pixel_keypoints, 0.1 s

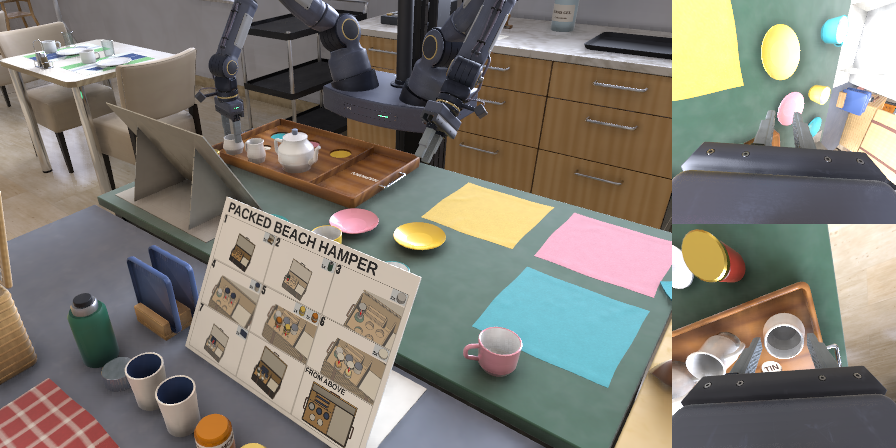R -334 -286 1763, 3 86 51, -59 -40 71, 65. L 216 -169 1340, -44 90 2, -58 -27 -77, 25. Base. Camera 711, -3 -86 -51

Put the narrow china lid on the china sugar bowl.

R392313500404374498390361502 B500500500
